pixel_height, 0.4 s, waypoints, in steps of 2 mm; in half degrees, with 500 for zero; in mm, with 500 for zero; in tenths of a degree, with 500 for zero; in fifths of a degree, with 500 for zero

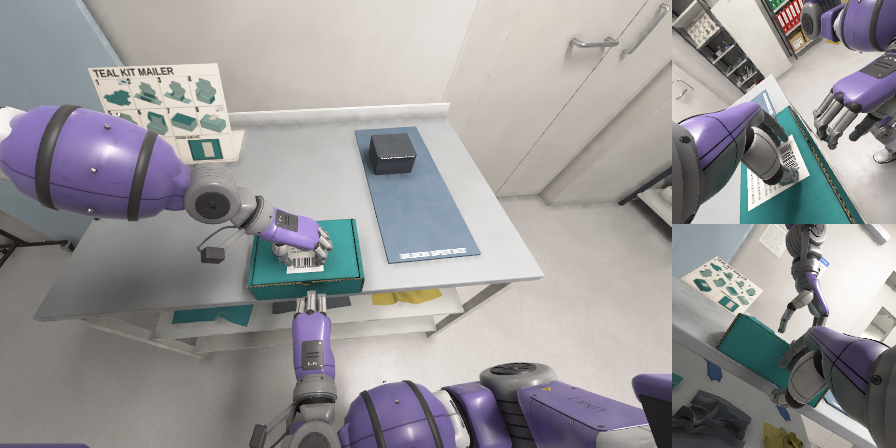R -56 511 137, -5 79 62, -6 -62 78, 37, tips 15 21 124, 21 73 125, 4 73 125, -12 73 122. L -67 447 228, 1 100 0, -100 1 -7, 44, tips 15 -17 125, 21 -76 125, 4 -76 125, -13 -77 121. Base. Head 0 54. Camera 1373, 0 81 58, 100 0 0

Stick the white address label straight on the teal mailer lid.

R308314431500500500499t500500500m500500500 L237226496502470489501t500501499i500500500m500500500r500500500 B500500500 E501500
